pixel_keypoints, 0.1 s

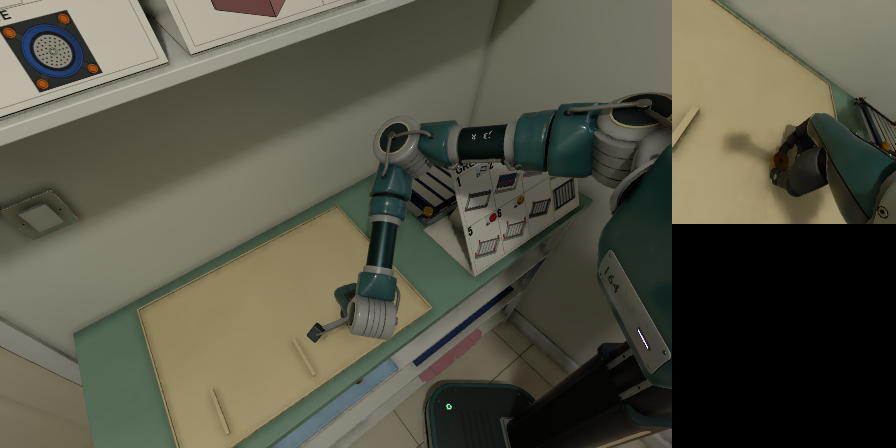R 29 221 834, 7 65 76, -32 -70 63, 12, tips 15 27 124, 16 64 125, 6 44 65, -10 41 57, -22 41 52. Base. Camera 1649, -7 -65 -76

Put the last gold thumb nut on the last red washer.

R509599496512643501510632492t501510498i501490498m500501498r500500500l500500499 B500500500
